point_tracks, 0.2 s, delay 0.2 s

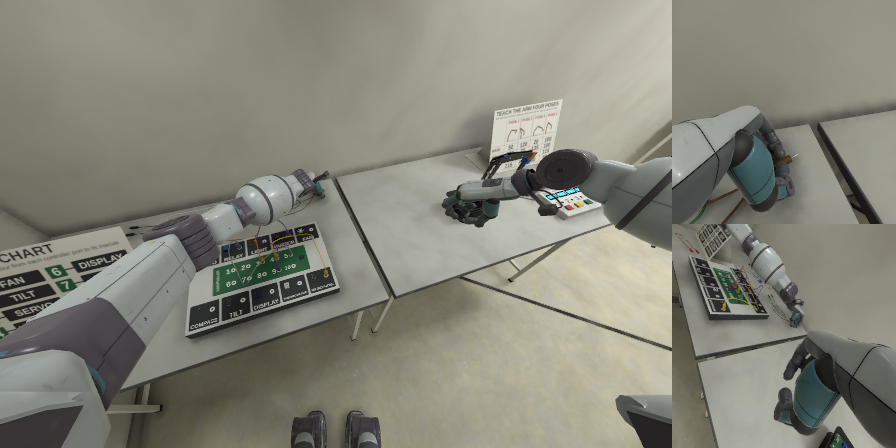R 371 -12 667, 1 63 78, -82 -45 37, 5, tips 24 40 133, 27 77 136, 9 54 93. L -71 -152 1080, 41 42 81, 41 71 -58, 1, tips 24 -41 132, 27 -70 135, 9 -54 92. Base. Head 0 51. Camera 740, 0 -63 -78
0: (479.7, 189.0, 0.574)
1: (464.0, 220.9, 0.662)
2: (455.4, 217.2, 0.671)
3: (0.024, 0.040, 0.133)
4: (0.027, 0.077, 0.136)
5: (0.009, 0.054, 0.093)
10: (307.6, 176.8, 0.983)
11: (321.1, 192.8, 1.074)
12: (319.5, 190.1, 1.086)
13: (0.024, -0.041, 0.132)
14: (0.027, -0.070, 0.135)
15: (0.009, -0.054, 0.092)
base: (0.000, 0.000, 0.000)
head: (0.000, 0.888)

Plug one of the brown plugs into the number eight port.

0: (479.6, 188.9, 0.574)
1: (464.0, 220.9, 0.663)
2: (455.4, 217.2, 0.672)
5: (0.009, 0.054, 0.092)
10: (307.5, 177.3, 0.985)
11: (320.9, 193.2, 1.076)
12: (319.4, 190.6, 1.088)
13: (0.025, -0.052, 0.129)
14: (0.029, -0.060, 0.130)
15: (0.009, -0.054, 0.085)
head: (-0.001, 0.885)
